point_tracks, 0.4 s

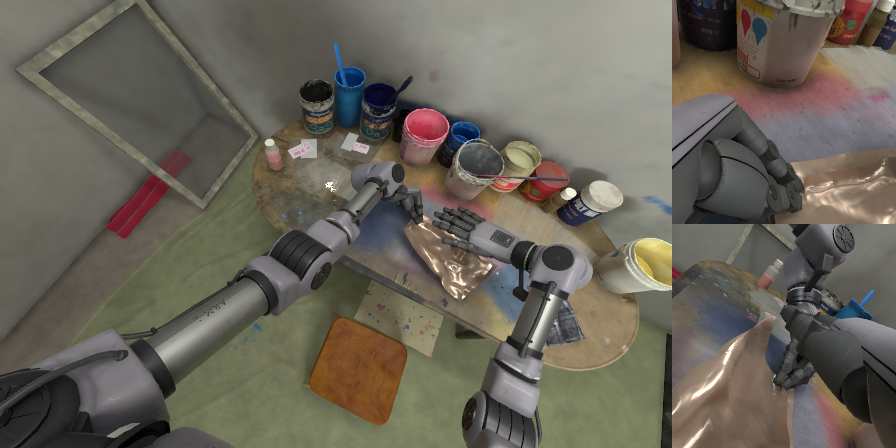R 322 62 706, -22 21 95, -69 -72 0, 30, tips 56 104 75, 30 143 97, 5 153 102, -20 144 98, -44 122 86. L 245 -17 806, 43 82 38, -66 57 -49, 0, tips 14 -40 126, 21 -50 125, 5 -46 124, -12 -43 56, -28 -40 51. Base. Camera 1248, 0 -42 -91
0: (493.8, 240.0, 0.592)
1: (464.6, 253.6, 0.707)
2: (451.5, 239.9, 0.706)
3: (0.056, 0.104, 0.075)
4: (0.030, 0.143, 0.097)
5: (0.005, 0.153, 0.102)
6: (-0.020, 0.144, 0.098)
7: (-0.044, 0.122, 0.086)
10: (403.7, 182.1, 0.761)
11: (415.4, 219.3, 0.801)
12: (418.8, 215.6, 0.811)
13: (0.014, -0.040, 0.126)
14: (0.021, -0.050, 0.125)
15: (0.005, -0.046, 0.124)
16: (-0.012, -0.043, 0.056)
17: (-0.028, -0.040, 0.051)
base: (0.000, 0.000, 0.000)

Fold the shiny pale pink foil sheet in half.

0: (468.2, 254.4, 0.611)
1: (442.1, 264.6, 0.725)
2: (429.5, 251.7, 0.723)
7: (-0.044, 0.122, 0.085)
10: (404.0, 181.1, 0.754)
11: (415.8, 218.6, 0.795)
12: (419.2, 214.8, 0.805)
13: (0.016, -0.056, 0.121)
14: (0.020, -0.041, 0.122)
15: (0.005, -0.042, 0.122)
